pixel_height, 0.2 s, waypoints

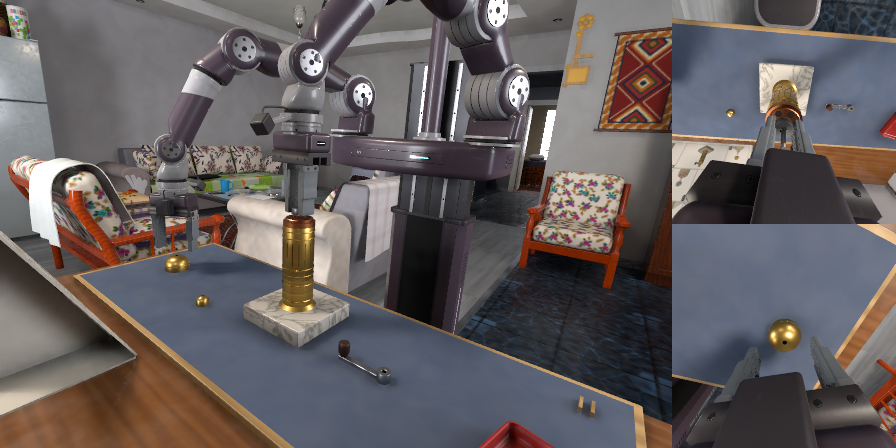R -371 268 795, 0 100 0, -99 0 14, 72. L -57 119 582, 0 100 0, 71 0 -70, 25. Base. Camera 344, 1 25 97, 100 -5 0

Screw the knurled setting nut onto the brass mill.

R176243076 L299206224500505500494 B500500500
